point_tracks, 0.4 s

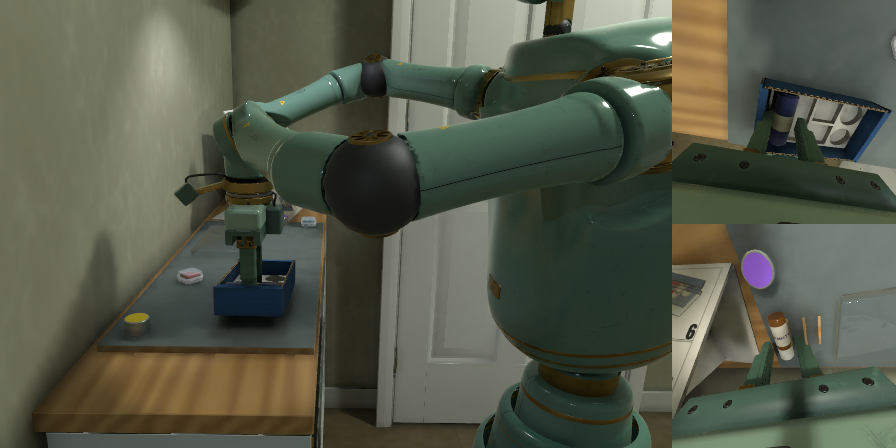R -215 -35 1253, -24 86 45, 0 46 -89, 31. L -120 84 775, -1 96 27, 2 -26 96, 31. Base. Camera 349, 1 -96 -26
0: (250.6, 160.5, 1.199)
1: (243.4, 203.2, 1.276)
2: (240.0, 212.9, 1.231)
10: (248.6, 200.0, 0.743)
11: (254.1, 275.5, 0.800)
12: (247.8, 288.9, 0.750)
base: (0.000, 0.000, 0.000)

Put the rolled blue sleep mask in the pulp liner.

0: (250.1, 167.2, 1.209)
1: (242.8, 209.6, 1.285)
2: (239.1, 219.6, 1.236)
10: (242.4, 184.6, 0.746)
11: (247.8, 260.3, 0.805)
12: (237.5, 273.8, 0.751)
base: (0.000, 0.000, -0.001)
